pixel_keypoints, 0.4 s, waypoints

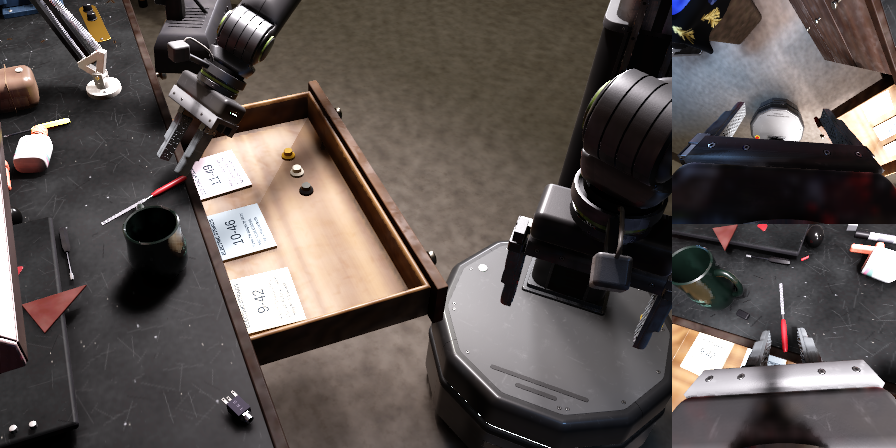R -239 -96 1054, -52 84 16, -67 -52 53, 38. L 219 80 652, 0 71 70, -91 -29 29, 110. Camera 807, 0 -71 -70

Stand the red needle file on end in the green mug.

R372330512345449510322418513 L771488500667595500809663500
